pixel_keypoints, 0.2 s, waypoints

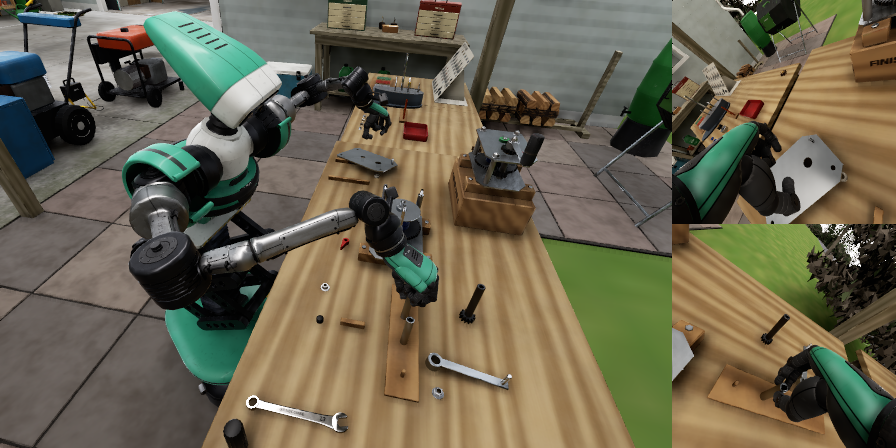R 146 143 672, -6 78 62, 94 26 -24, 7, tips 16 37 123, 24 59 125, 6 59 125, -10 41 57, -21 40 52. L 135 -293 1149, -5 78 62, -76 37 -53, 25, tips 17 -19 106, 16 -75 107, 6 -44 75, -10 -40 66, -22 -39 60. Base. Camera 1447, 5 -78 -62

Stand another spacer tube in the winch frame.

R585536493567600492578605495t501510497i499495498m500495498r500500500l500500500 L543318500535372502542369498t500500500i500499500m500501500r500500500l500500500 B500500500
